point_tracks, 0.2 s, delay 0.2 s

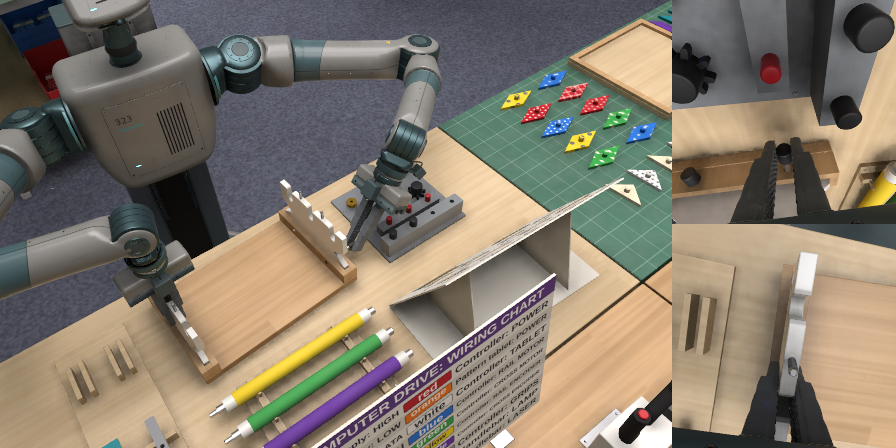R -317 179 1135, 5 65 76, 78 -50 38, 12. L 41 41 1290, -40 82 42, 63 57 -53, 16. Base. Camera 1902, -6 -65 -76
0: (156.7, 278.8, 1.044)
1: (166.6, 318.6, 1.129)
2: (181.0, 309.6, 1.141)
10: (376.2, 196.4, 1.240)
11: (358.6, 246.1, 1.280)
12: (348.1, 236.5, 1.299)
base: (0.000, 0.000, 0.000)

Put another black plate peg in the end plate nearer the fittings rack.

0: (156.7, 278.1, 1.045)
1: (170.1, 316.0, 1.132)
2: (179.2, 310.2, 1.140)
10: (374.2, 197.7, 1.239)
11: (354.1, 245.4, 1.283)
12: (348.3, 240.0, 1.293)
